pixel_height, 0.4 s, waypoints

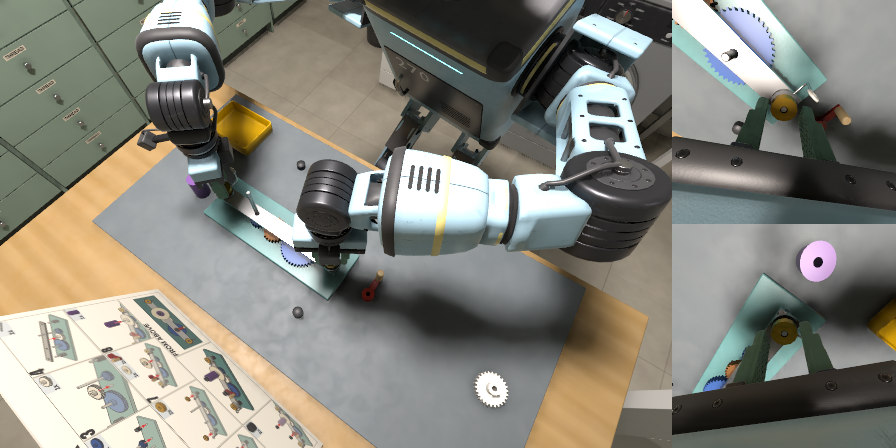R -232 587 386, 0 100 0, -24 0 97, 35. L -11 588 230, 0 100 0, 100 0 -4, 35. Base. Camera 676, 0 89 45, 100 0 0

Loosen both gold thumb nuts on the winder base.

R220183088499611500500 L330256088500611500500 B500500500
